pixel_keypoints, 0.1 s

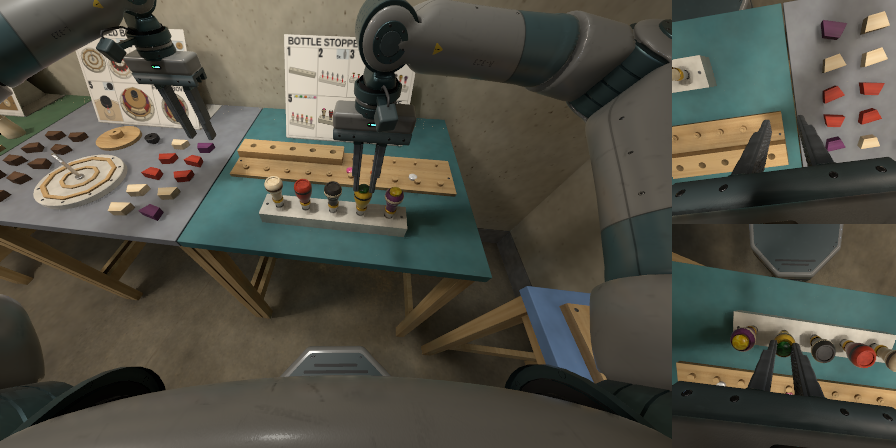R 62 -86 489, 0 59 80, -99 -10 8, 23. L -342 -231 566, 0 59 80, -99 -10 7, 42. Base. Camera 470, 0 -59 -80

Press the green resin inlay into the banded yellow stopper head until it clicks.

R535361490532439494522437490 L337284500 B500500500
